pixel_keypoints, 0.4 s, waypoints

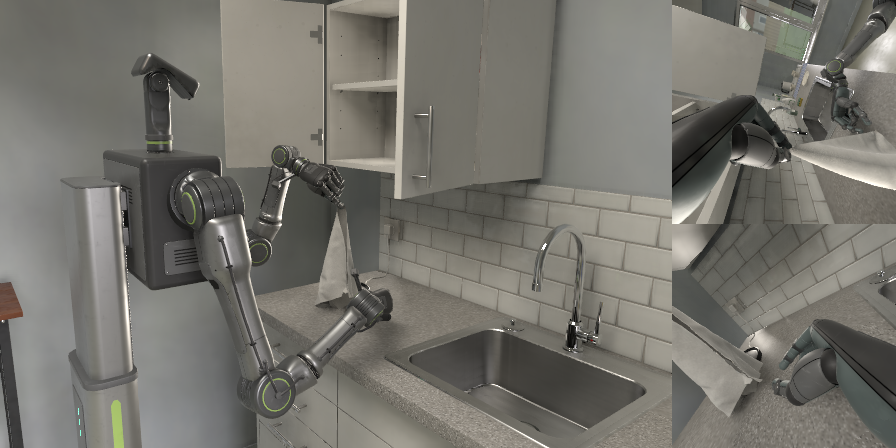R 78 232 1603, -43 22 87, 88 -10 46, 8, tips 18 37 148, 19 74 149, 7 52 88, -12 48 78, -25 46 71. L 10 -60 1673, 67 72 19, -35 9 93, 0, tips 13 -49 149, 20 -62 150, 8 -53 76, -12 -51 68, -26 -49 61. Camera 1530, 0 -98 -20

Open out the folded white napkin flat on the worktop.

R529613511513615517518613513t500505499i500495499m501500496r500499496l500501497 L477428500t506489497i501510497m500500500r500500500l501501500
